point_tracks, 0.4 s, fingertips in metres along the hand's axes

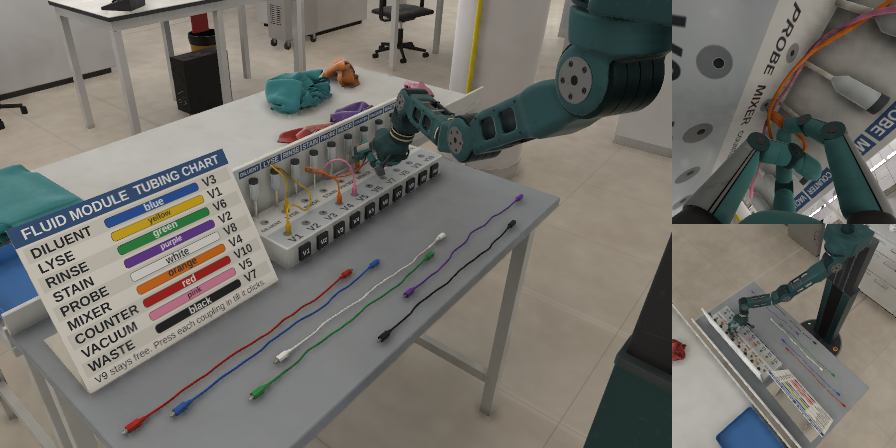R 64 -174 1476, -63 20 76, -41 -91 -11, 14, tips 0 30 106, 7 4 149, -7 4 149. Base. Camera 1625, 0 -84 -54
0: (390.8, 144.1, 1.385)
1: (361.8, 163.7, 1.478)
2: (356.6, 151.8, 1.474)
3 thumb: (0.000, 0.030, 0.106)
4 index: (0.007, 0.004, 0.149)
5 middle: (-0.007, 0.004, 0.149)
base: (0.000, 0.000, 0.000)

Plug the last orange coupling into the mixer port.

0: (391.6, 146.4, 1.374)
1: (362.5, 166.4, 1.466)
2: (356.8, 153.5, 1.462)
4 index: (-0.009, -0.005, 0.136)
5 middle: (0.010, -0.005, 0.137)
